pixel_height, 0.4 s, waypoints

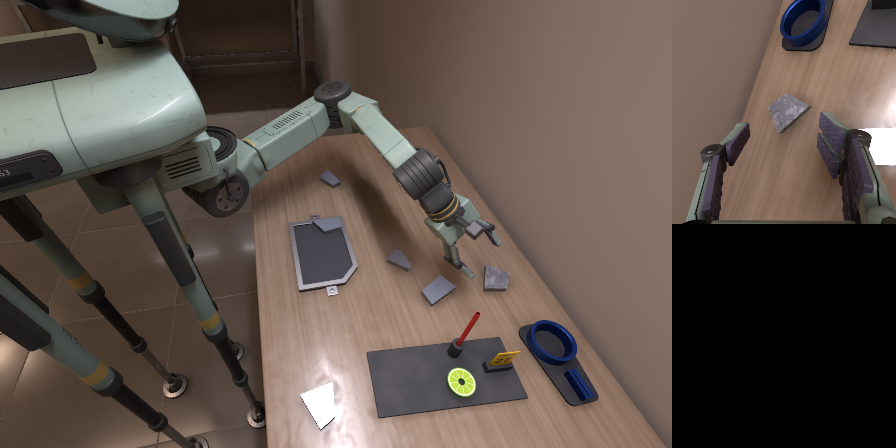R 316 569 458, 65 74 -14, -70 52 -48, 77. Base. Camera 650, 2 72 69, 100 -2 0

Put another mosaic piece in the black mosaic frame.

R481255076510510509493 B500500500
